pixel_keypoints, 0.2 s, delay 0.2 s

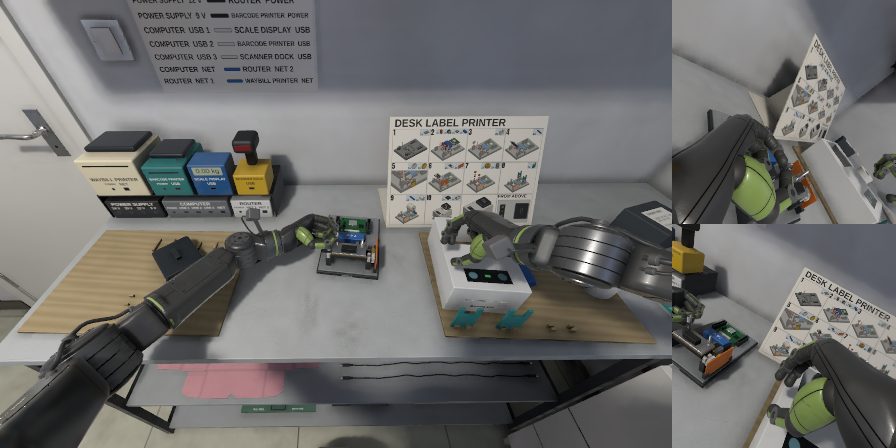R 230 50 540, -26 52 81, -8 -85 52, 29, tips 15 25 125, 23 69 125, 6 69 125, -10 40 66, -22 39 59. L 7 29 655, 96 27 -10, -26 66 -70, 0, tips 17 -34 107, 19 -54 109, 7 -44 68, -10 -42 60, -22 -40 55. Base. Head 0 43. Camera 1380, 0 -73 -69

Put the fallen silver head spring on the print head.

R660487500t500500500i500500500m500499500r500500500l500500500 L455501508t499497498i500503498m500500500r500500500l500500500 B500500500
